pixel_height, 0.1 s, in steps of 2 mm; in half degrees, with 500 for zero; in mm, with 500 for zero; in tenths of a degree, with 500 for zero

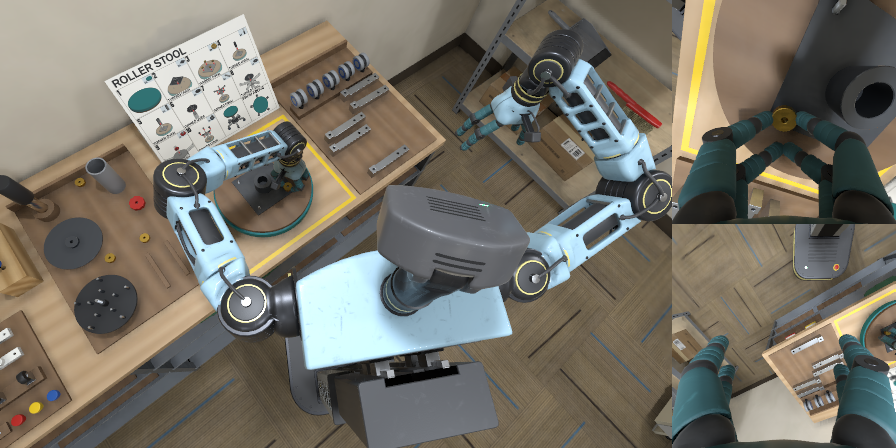R 400 669 470, 0 100 0, -99 0 -16, 112, tips 19 -66 131, 19 66 131, -19 66 131, -19 -66 131. L -46 1013 514, 0 100 0, -90 0 44, 20, tips 19 18 130, 19 -18 131, -19 -7 127, -19 6 127. Base. Camera 1861, 8 93 35, 100 -9 0

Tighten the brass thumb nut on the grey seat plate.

R490135596500500500500 L293183424500577500485t500490496i500516494m500504498r500496498 B500500500
